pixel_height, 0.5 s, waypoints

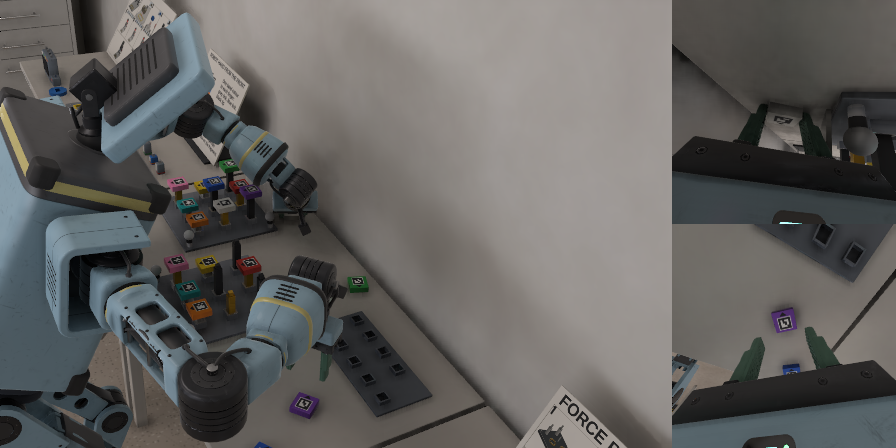R 7 1011 1052, 0 100 0, 92 0 -40, 57. L -50 1096 1715, -8 76 64, -99 0 -11, 46. Base. Camera 1114, 3 55 84, 100 -6 0

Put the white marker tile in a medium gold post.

R306366104499500500500 L292211028499499500492 B499500500
